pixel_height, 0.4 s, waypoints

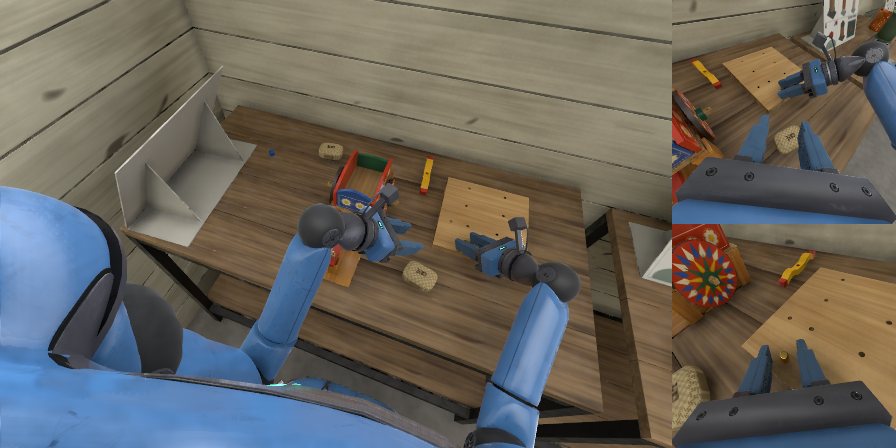R 331 650 399, -33 57 75, 91 0 41, 36. L 150 527 332, 78 57 27, 32 0 -95, 42. Base. Head 21 55. Camera 691, 0 82 57, 100 0 0

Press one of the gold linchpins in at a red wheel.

R466241041500500500464 L408237164 B500500500
